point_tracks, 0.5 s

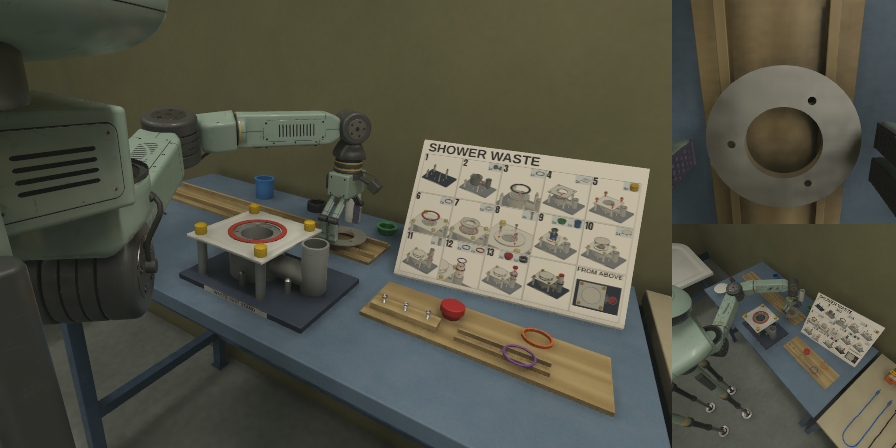R 17 17 941, -7 93 37, -52 29 -81, 120. Base. Camera 1252, 7 -93 -37
0: (345.9, 181.7, 0.896)
1: (355.8, 221.8, 0.997)
2: (326.4, 239.5, 0.884)
base: (0.000, 0.000, 0.000)

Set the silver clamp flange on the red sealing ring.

0: (345.6, 186.5, 0.900)
1: (355.5, 225.9, 1.002)
2: (326.1, 244.1, 0.889)
